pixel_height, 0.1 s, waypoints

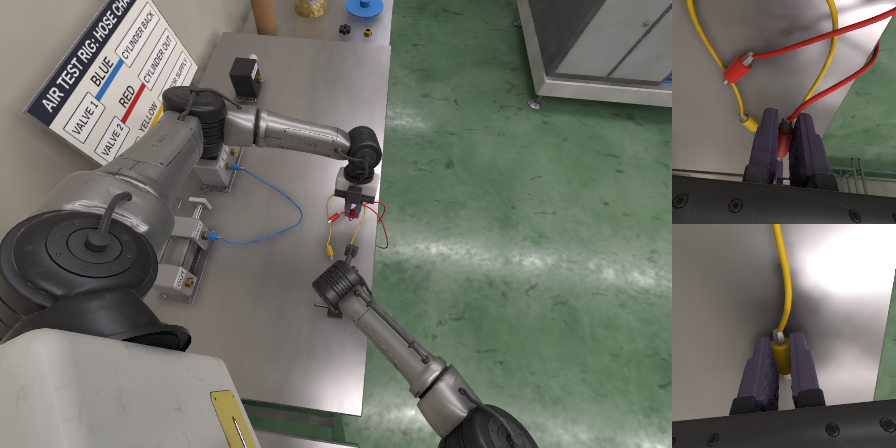R 4 753 165, 1 100 5, 99 0 -13, 14. L 43 696 381, -8 94 -33, 97 0 -23, 14. Base. Head 58 64. Camera 769, 0 90 44, 100 0 0

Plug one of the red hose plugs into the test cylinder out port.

R337300015500498500518 L345209082500502501486 B500500500 E500500
